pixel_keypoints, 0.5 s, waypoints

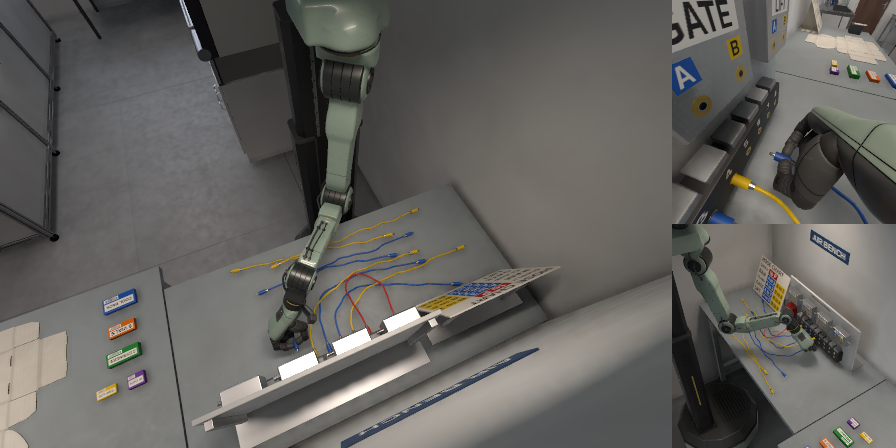R -123 375 988, 34 72 60, -91 42 1, 0, tips 22 44 128, 24 68 131, 8 54 76, -13 52 68. Base. Camera 1968, -1 -48 -87

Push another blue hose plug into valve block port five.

R444652502464680502458684501t503513494i503486492m500501498r500501498 B500500500
